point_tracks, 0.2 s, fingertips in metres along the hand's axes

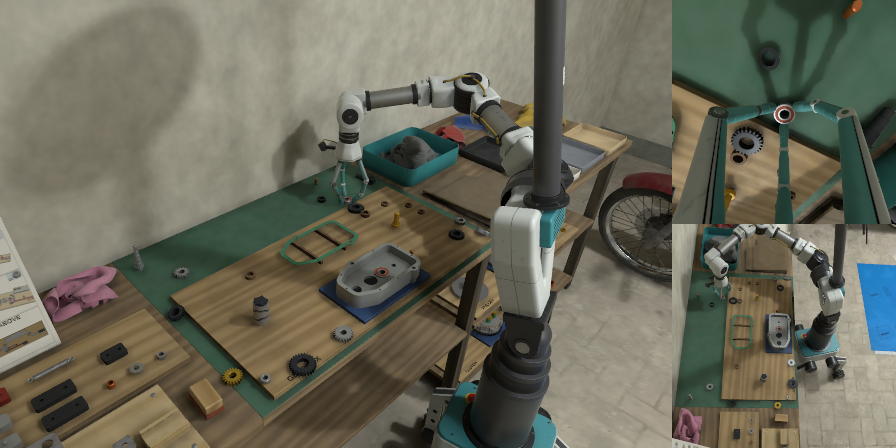R 34 -82 1653, -2 83 56, 72 -38 59, 30, tips 0 -20 199, 19 11 199, -19 11 199. Base. Camera 872, 3 -83 -56
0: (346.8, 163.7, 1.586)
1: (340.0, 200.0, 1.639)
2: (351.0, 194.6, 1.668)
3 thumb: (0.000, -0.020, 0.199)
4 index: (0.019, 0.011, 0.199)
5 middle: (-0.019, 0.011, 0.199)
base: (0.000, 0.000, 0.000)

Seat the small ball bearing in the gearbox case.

0: (346.8, 163.7, 1.586)
1: (341.7, 199.1, 1.643)
2: (349.4, 195.3, 1.663)
3 thumb: (0.000, -0.010, 0.196)
4 index: (0.005, 0.002, 0.195)
5 middle: (-0.006, 0.004, 0.195)
